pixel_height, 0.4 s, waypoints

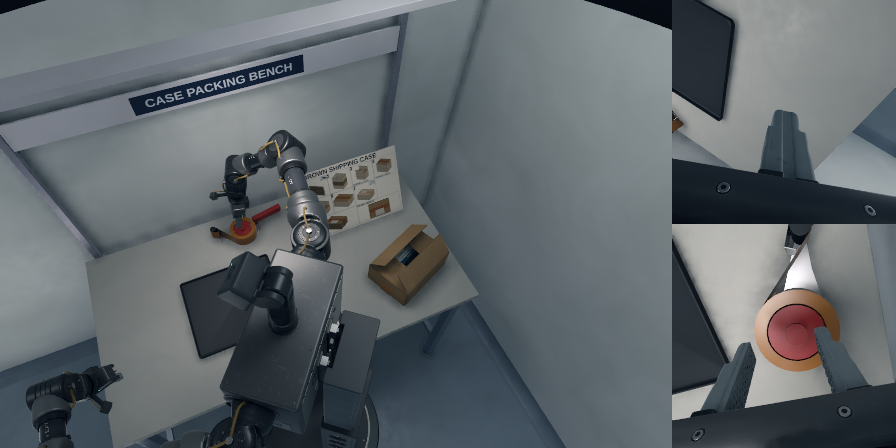R -369 1516 1026, -13 99 -10, -30 5 95, 55. L -638 1424 381, 18 89 41, -80 38 -47, 0. Base. Camera 1649, 1 83 55, 100 -2 0

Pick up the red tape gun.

R243210118508468498500 L117376225 B500500500
